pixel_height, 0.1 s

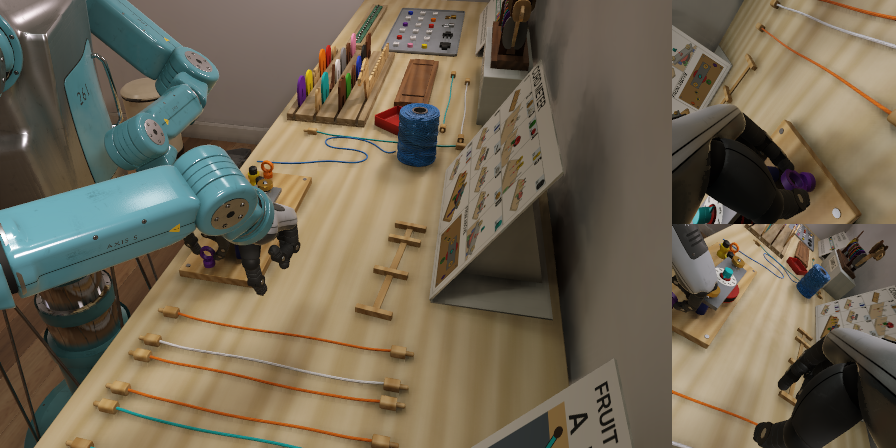R -89 491 562, 0 100 0, 47 0 89, 25, tips 15 19 124, 15 75 125, 7 43 74. L -222 593 733, -12 97 22, -96 -18 23, 11, tips 16 -28 124, 16 -63 125, 6 -45 62. Base. Camera 643, -1 59 81, 100 1 0

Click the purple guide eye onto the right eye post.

R272272152500500500499t500500500i500499500m500500500 L207251049500500500489t501488497i501510498m500500500 B500500500
